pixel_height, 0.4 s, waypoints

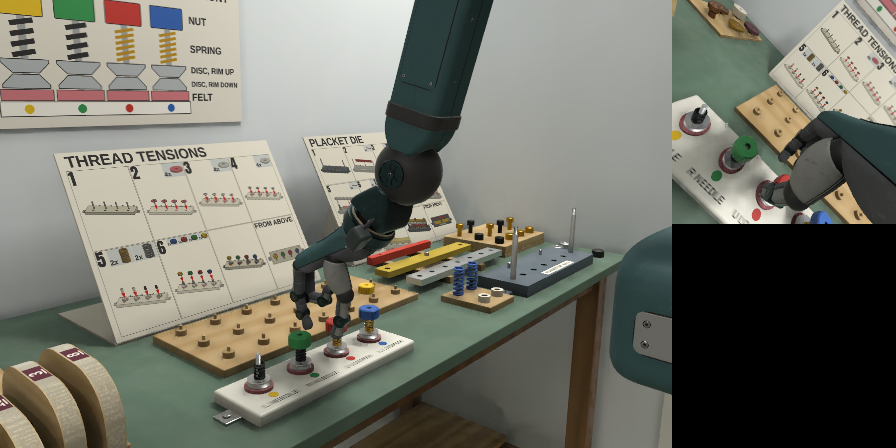R -20 282 733, -1 100 1, -79 -2 62, 20, tips 16 22 124, 15 70 125, 6 43 74. Camera 341, 0 20 98, 100 0 0

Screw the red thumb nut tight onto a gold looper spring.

R336321060519473490498t500502500i500499500m500500499
